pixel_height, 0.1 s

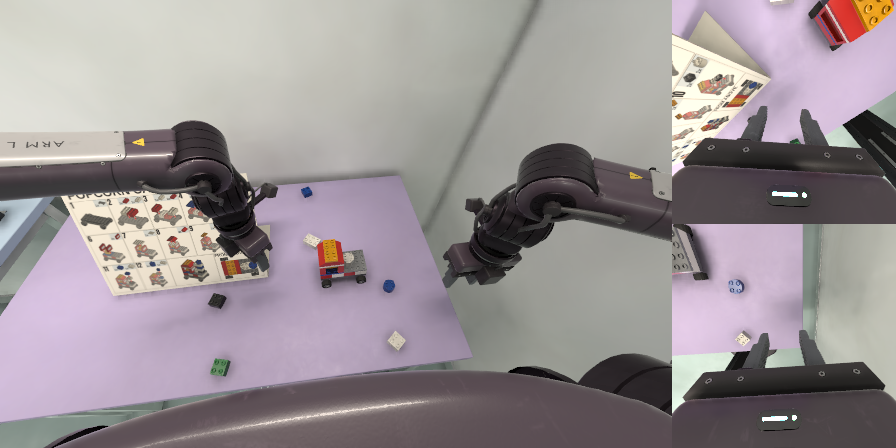R 264 492 222, 0 100 0, 99 0 13, 43. L -180 487 271, 0 100 0, 76 0 -65, 47. Base. Camera 664, 0 80 60, 100 0 0

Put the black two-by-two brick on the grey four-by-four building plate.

R459279172 L227264177500477500500 B500500500
